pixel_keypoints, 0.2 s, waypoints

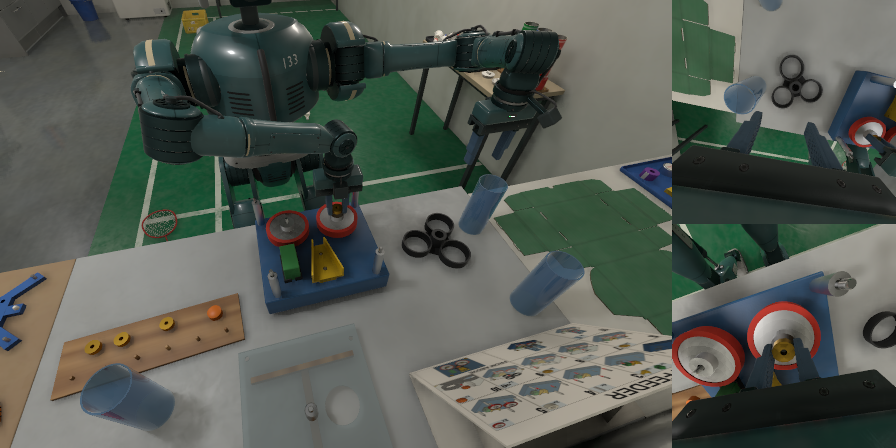R 3 -39 780, -1 65 76, 98 -14 13, 27. L 324 -150 663, -1 65 76, -97 19 -18, 60. Base. Camera 693, 1 -65 -76

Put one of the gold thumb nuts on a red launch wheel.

R501425503492480503508477501 L670320500 B500500500
